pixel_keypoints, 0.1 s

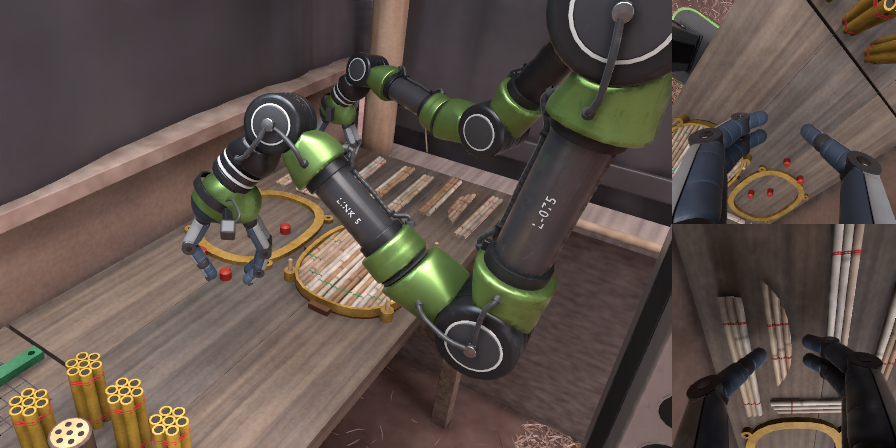R -2 -170 1468, -5 85 52, 87 29 -39, 38, tips 0 -28 146, 12 28 147, -12 28 147. L -149 65 843, -5 85 53, -100 0 -10, 36, tips 0 27 145, 12 -26 147, -12 -26 146. Base. Camera 675, 5 -85 -53

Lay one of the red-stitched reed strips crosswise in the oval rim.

R499335506488400505505408508t500500499i500498500m500498500 L390457500373567500416567500t500499500i500500500m500499500 B500500500
